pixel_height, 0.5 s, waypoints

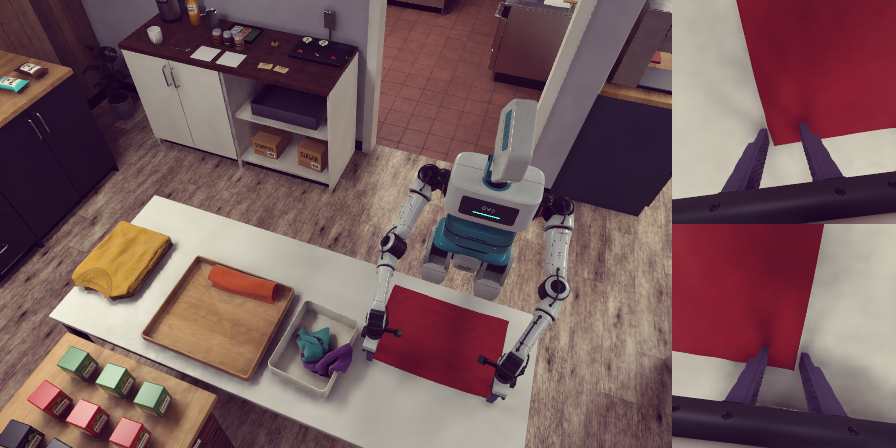R 130 1707 770, 0 100 0, -37 -1 -93, 46. L 560 1707 610, 0 100 0, 37 0 93, 46. Base. Camera 1721, 0 77 64, 100 1 0

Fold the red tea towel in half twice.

R372349012500501500470 L491389013500500500480 B500500500
